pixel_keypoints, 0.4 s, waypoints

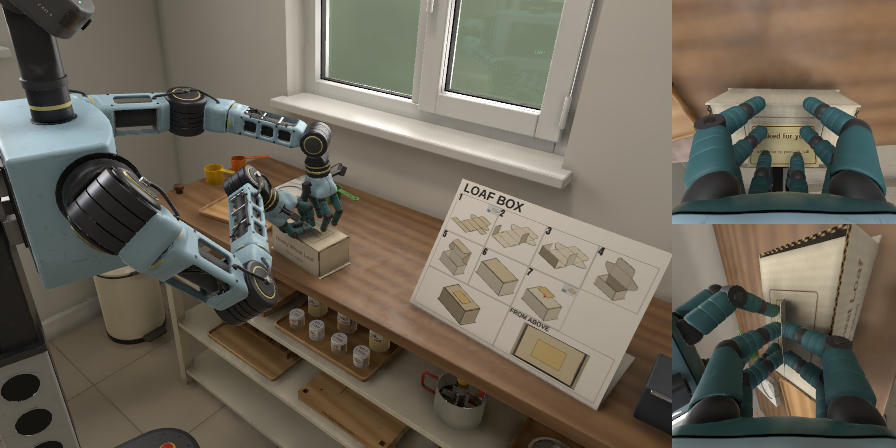R -77 -1 1273, 56 39 73, -52 85 -5, 0, tips 18 -8 128, 19 4 128, -19 6 128, -19 -6 128. L -37 -10 1306, 4 84 53, 69 36 -63, 38, tips 18 27 131, 19 -27 131, -19 -27 131, -19 27 131. Base. Camera 718, 2 -87 -48

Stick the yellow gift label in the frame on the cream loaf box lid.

R437468500t500505498i500495497m500492496r500508496 L482435503493505501476490505t500500500i500500500m500500500r500501500 B500500500
